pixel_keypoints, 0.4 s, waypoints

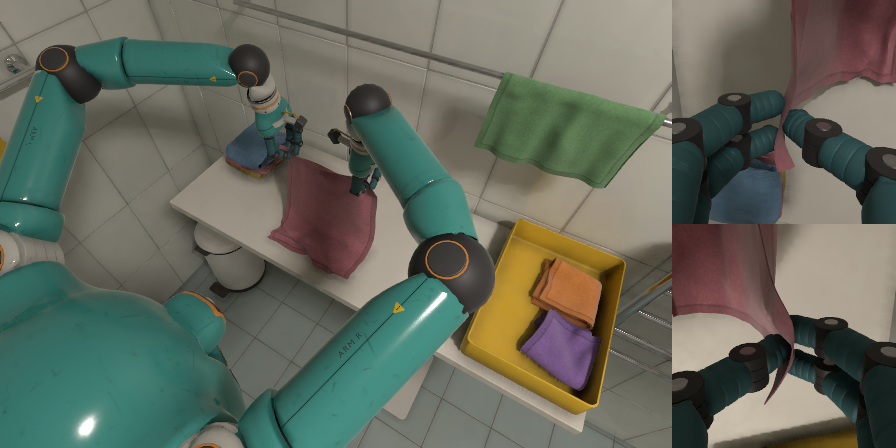R 63 -83 806, 6 42 91, 52 -79 33, 0, tips 0 -5 142, 12 6 145, -12 7 145. L -108 -166 874, 19 48 86, -52 79 -32, 0, tips 0 7 144, 12 -8 146, -12 -8 145. Base. Camera 1667, -2 -61 -79

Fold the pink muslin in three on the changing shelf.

R522386446520444455525432454t500507496i500493497m500492497 L423328452442391459447382458t500489495i500509496m500509497 B500500500
